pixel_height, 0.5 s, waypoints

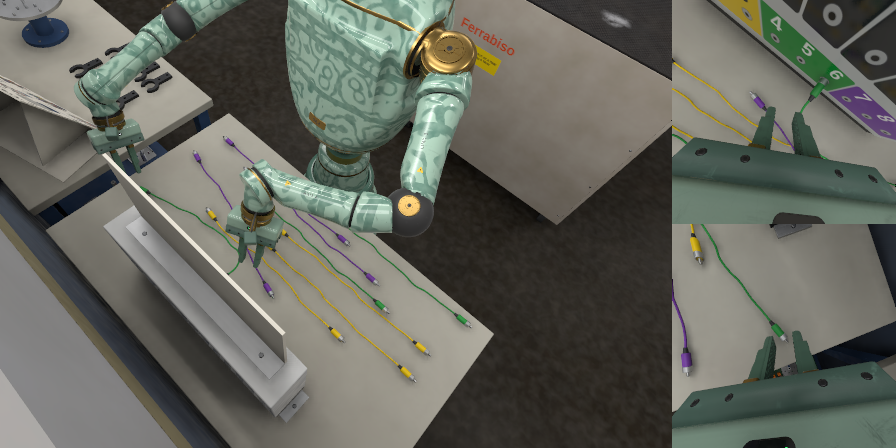R -455 905 641, 14 90 -41, -78 -15 -61, 25. L -118 864 385, -16 91 -38, -95 -4 31, 25. Base. Camera 982, 8 87 49, 100 -9 0

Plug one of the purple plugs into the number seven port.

R129170076500500500500 L262268092499434505500 B500500500
